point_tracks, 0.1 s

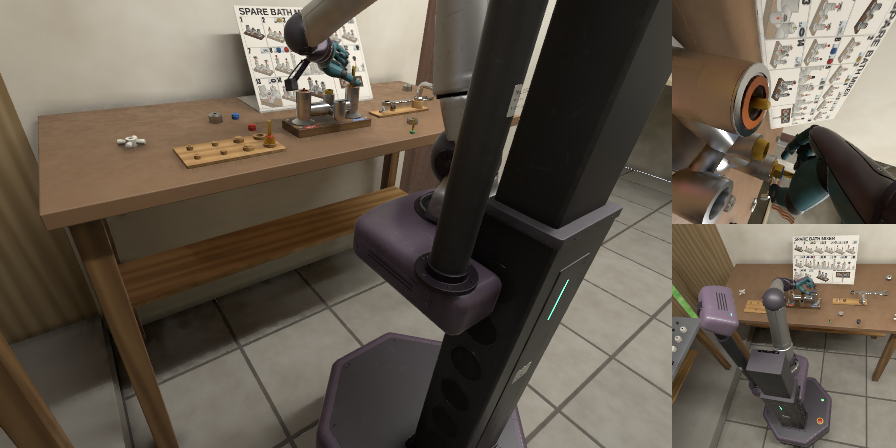R 41 -381 973, 78 29 56, -37 -51 78, 24, tips 15 20 124, 15 74 125, 7 44 70, -10 41 60, -22 40 55. Base. Camera 1151, 5 -84 -53
0: (313.7, 54.5, 0.906)
1: (353.8, 81.0, 0.956)
2: (347.2, 77.6, 0.991)
3: (0.015, 0.020, 0.124)
4: (0.015, 0.074, 0.125)
5: (0.007, 0.044, 0.070)
6: (-0.010, 0.041, 0.060)
7: (-0.022, 0.040, 0.055)
base: (0.000, 0.000, 0.000)

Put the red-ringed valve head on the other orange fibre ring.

0: (313.7, 54.6, 0.906)
1: (353.5, 80.9, 0.958)
2: (347.5, 77.8, 0.989)
3: (0.015, 0.022, 0.124)
4: (0.016, 0.071, 0.125)
5: (0.007, 0.044, 0.073)
6: (-0.010, 0.040, 0.065)
7: (-0.022, 0.040, 0.058)
